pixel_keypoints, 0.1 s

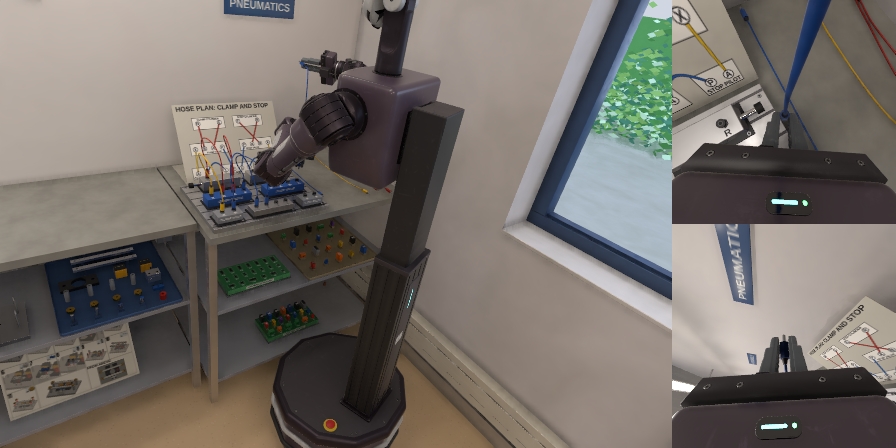R -116 -601 1587, -93 -28 24, -1 68 74, 13. L -148 -244 1715, -12 40 91, 99 11 9, 11. Base. Camera 1612, 14 -85 -51

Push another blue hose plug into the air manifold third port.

R498269501468256503468264497 L464384498465409498461408499 B500500500
